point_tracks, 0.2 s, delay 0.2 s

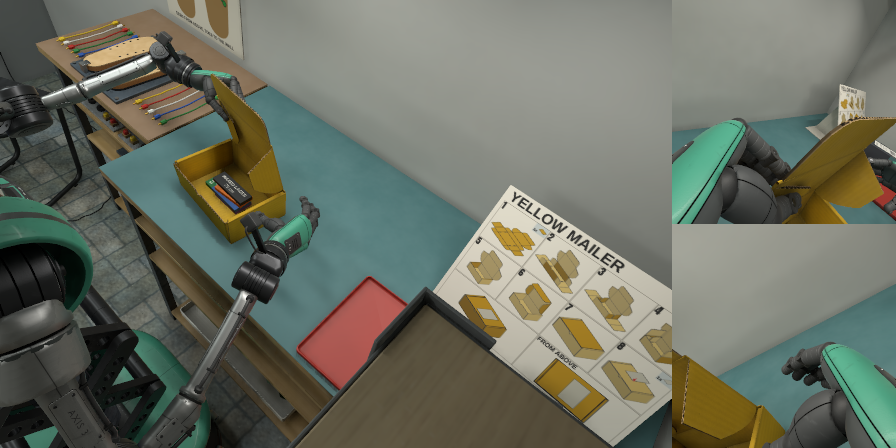R -114 -31 910, -38 -45 81, 92 -28 27, 85, tips 15 -2 126, 21 97 126, 4 99 125, -12 100 122, -28 99 105. L -239 -255 1007, 37 92 -17, -92 33 -19, 4, tips 15 -30 123, 19 -49 125, 3 -49 126, -12 -51 120, -27 -49 109. Base. Camera 826, 10 -64 -76
0: (298.4, 235.3, 0.813)
1: (256.5, 215.2, 0.896)
2: (304.2, 201.5, 0.925)
3: (0.015, -0.002, 0.126)
4: (0.021, 0.097, 0.126)
5: (0.004, 0.099, 0.125)
6: (-0.012, 0.100, 0.122)
7: (-0.028, 0.099, 0.105)
10: (215.3, 68.6, 1.027)
11: (226.8, 114.5, 1.005)
12: (236.9, 111.5, 1.009)
13: (0.015, -0.030, 0.123)
14: (0.019, -0.049, 0.125)
15: (0.003, -0.049, 0.126)
16: (-0.012, -0.051, 0.120)
17: (-0.027, -0.049, 0.109)
base: (0.000, 0.000, 0.000)

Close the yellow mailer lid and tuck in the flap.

0: (294.7, 213.9, 0.767)
1: (252.8, 213.5, 0.862)
2: (300.3, 188.5, 0.887)
3: (0.015, -0.005, 0.125)
4: (0.021, 0.099, 0.126)
6: (-0.012, 0.099, 0.122)
10: (204.0, 77.5, 1.019)
11: (220.6, 124.7, 1.009)
12: (228.5, 121.0, 1.009)
13: (0.017, -0.057, 0.112)
14: (0.020, -0.033, 0.118)
15: (0.006, -0.035, 0.118)
17: (-0.027, -0.050, 0.109)
